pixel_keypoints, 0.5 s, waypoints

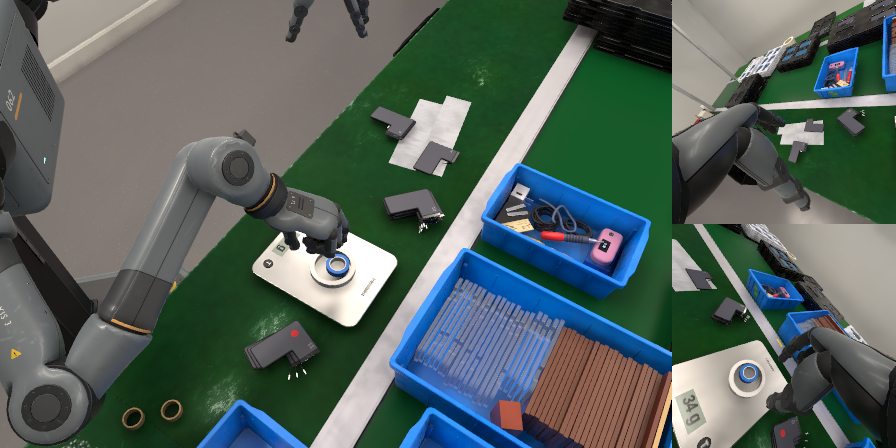R -30 31 820, 2 58 81, 100 4 -6, 34, tips 17 12 124, 27 81 126, 6 43 75, -13 40 67. L -16 -321 869, 0 60 80, -98 17 -13, 96, tips 17 13 122, 29 -106 123, 6 -107 125, -18 -107 121. Camera 811, 0 -60 -80

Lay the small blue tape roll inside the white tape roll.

R465448449441523456501526453t501475498i503525498m500500500r500500500 L489120500
